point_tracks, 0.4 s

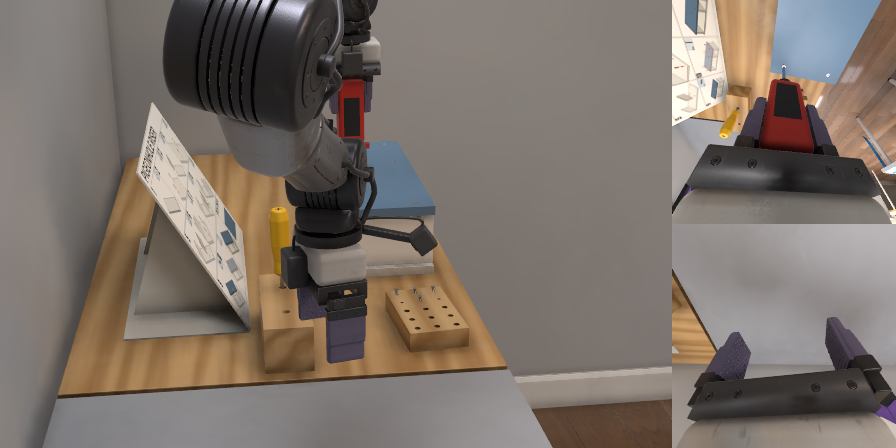R -6 110 1060, 2 93 36, 31 33 -89, 94. L 23 -197 1623, 2 93 36, 99 -7 10, 42. Base. Camera 1477, -1 -93 -36
0: (326.9, 221.0, 1.017)
1: (313.7, 304.4, 1.111)
2: (345.8, 350.2, 1.009)
10: (347.4, 28.8, 1.579)
11: (367.5, 101.5, 1.626)
12: (330.0, 103.4, 1.620)
base: (0.000, 0.000, 0.000)

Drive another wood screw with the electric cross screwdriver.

0: (327.0, 220.8, 1.016)
1: (313.7, 304.4, 1.109)
2: (346.1, 350.1, 1.008)
10: (349.4, 36.7, 1.583)
11: (365.5, 109.3, 1.630)
12: (334.0, 110.5, 1.625)
